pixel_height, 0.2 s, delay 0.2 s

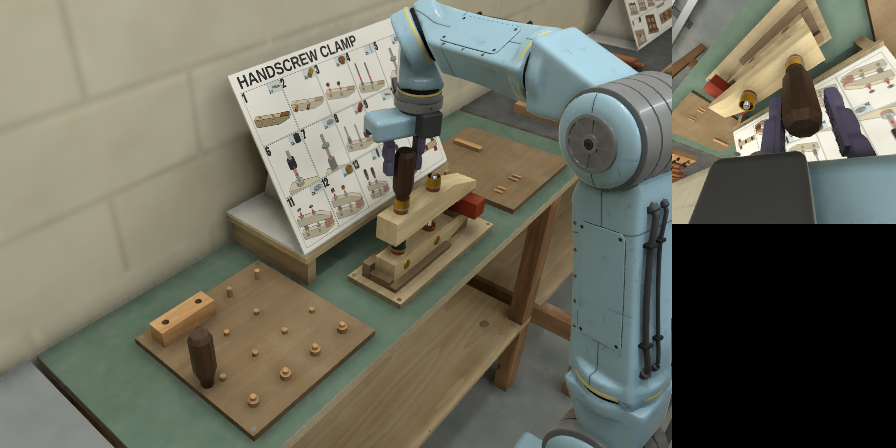R 119 446 811, 0 100 -1, -92 0 -40, 36. Base. Camera 665, 0 57 82, 100 0 0

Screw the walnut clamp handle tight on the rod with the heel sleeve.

R413160219500500500507 B500500500
